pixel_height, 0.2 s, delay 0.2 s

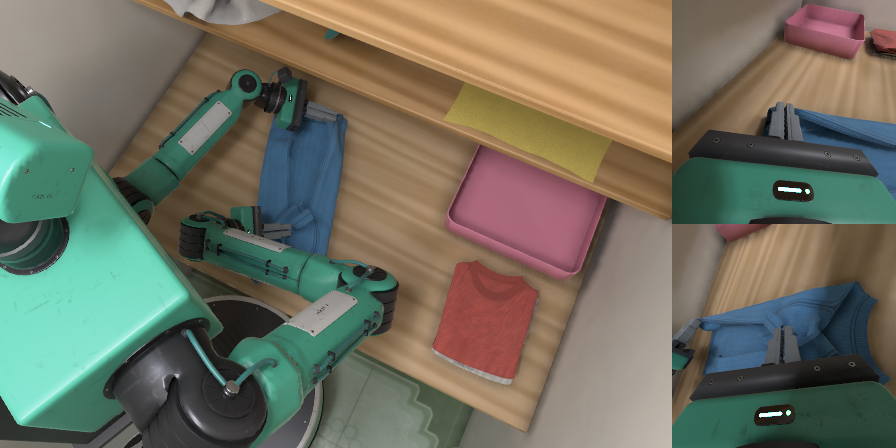R -142 1206 456, 74 61 30, 3 41 -91, 3. L -42 1197 734, 91 41 -9, -14 10 -98, 2. Base. Camera 1265, -2 93 36, 100 2 0

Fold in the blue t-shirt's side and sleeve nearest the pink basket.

R281228061500501499499 L328115067501500500510 B500500500
